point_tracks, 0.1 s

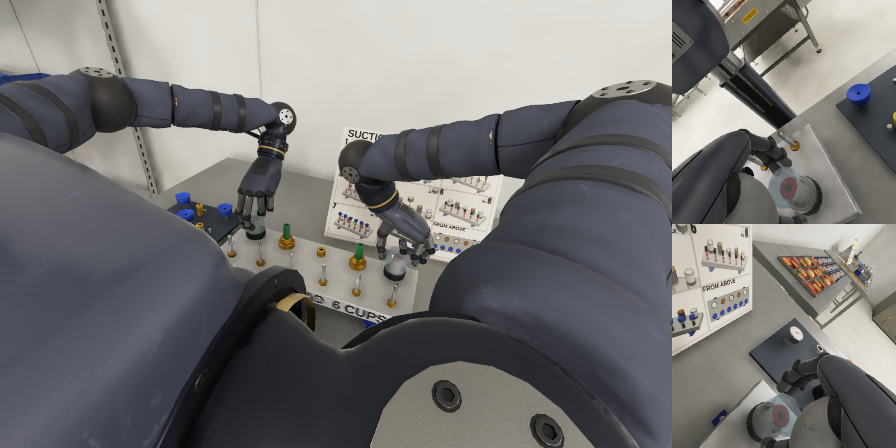R 128 65 614, -9 83 55, 99 12 -2, 50, tips 15 14 124, 23 79 125, 6 79 125, -10 40 66, -22 39 60. L -183 -17 687, -9 83 56, 27 -52 81, 50, tips 15 -14 124, 24 -79 126, 6 -79 126, -10 -40 66, -21 -39 60. Base. Camera 489, 8 -83 -55
0: (411.6, 203.7, 0.548)
1: (381.2, 252.8, 0.615)
2: (415.4, 256.9, 0.614)
3: (0.015, 0.014, 0.124)
4: (0.023, 0.079, 0.125)
5: (0.006, 0.079, 0.125)
6: (-0.010, 0.040, 0.066)
7: (-0.022, 0.039, 0.060)
10: (251.0, 166.5, 0.621)
11: (261.6, 208.3, 0.716)
12: (246.5, 223.7, 0.659)
13: (0.015, -0.014, 0.124)
14: (0.024, -0.079, 0.126)
15: (0.006, -0.079, 0.126)
16: (-0.010, -0.040, 0.066)
17: (-0.021, -0.039, 0.060)
base: (0.000, 0.000, 0.000)

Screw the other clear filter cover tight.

0: (411.0, 203.3, 0.547)
1: (383.3, 258.3, 0.599)
2: (411.6, 251.1, 0.627)
3: (0.015, 0.015, 0.124)
7: (-0.022, 0.039, 0.059)
10: (249.9, 166.6, 0.621)
11: (253.7, 207.9, 0.715)
12: (253.9, 224.6, 0.659)
14: (0.024, -0.080, 0.126)
16: (-0.010, -0.041, 0.067)
